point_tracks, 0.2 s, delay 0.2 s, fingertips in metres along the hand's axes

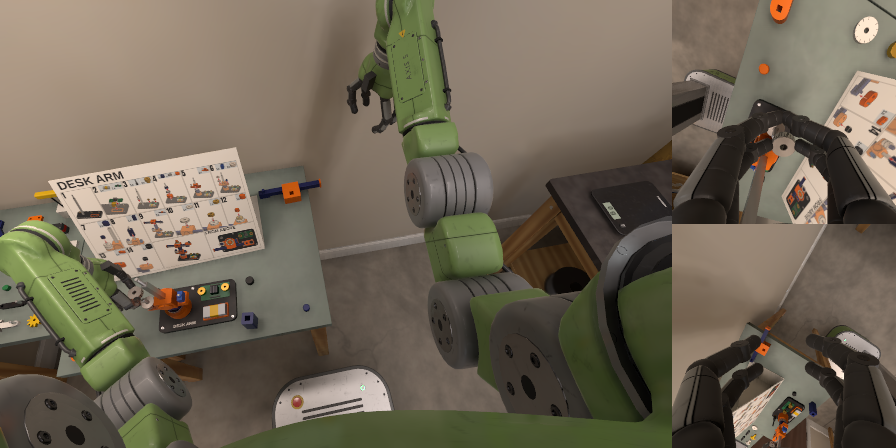R 79 -249 739, -11 38 92, 67 71 -21, 49, tips 19 -33 146, 18 32 147, -18 33 147, -18 -34 147. L -474 164 732, 2 49 87, -56 -72 41, 0, tips 18 3 146, 18 -7 146, -18 -20 146, -18 20 146. Base. Camera 858, 0 -49 -87
0: (383.3, 70.3, 0.629)
1: (359.5, 103.6, 0.746)
2: (380.8, 123.0, 0.732)
3 thumb: (0.019, -0.033, 0.146)
4 index: (0.018, 0.032, 0.147)
5 middle: (-0.018, 0.033, 0.147)
6 ring: (-0.018, -0.034, 0.147)
10: (87.7, 277.9, 0.627)
11: (122.6, 292.5, 0.736)
12: (125.3, 299.7, 0.728)
13 thumb: (0.018, 0.003, 0.146)
14 index: (0.018, -0.007, 0.146)
15 middle: (-0.018, -0.020, 0.146)
16 ring: (-0.018, 0.020, 0.146)
base: (0.000, 0.000, 0.000)

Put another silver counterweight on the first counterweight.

0: (383.7, 70.3, 0.630)
1: (359.8, 103.4, 0.747)
2: (381.2, 123.1, 0.733)
4 index: (0.018, 0.033, 0.147)
5 middle: (-0.018, 0.033, 0.146)
6 ring: (-0.018, -0.033, 0.146)
10: (93.7, 281.4, 0.627)
11: (126.7, 295.8, 0.736)
12: (129.4, 303.1, 0.728)
13 thumb: (0.018, -0.010, 0.139)
14 index: (0.018, 0.013, 0.135)
15 middle: (-0.018, 0.000, 0.138)
16 ring: (-0.018, 0.000, 0.138)
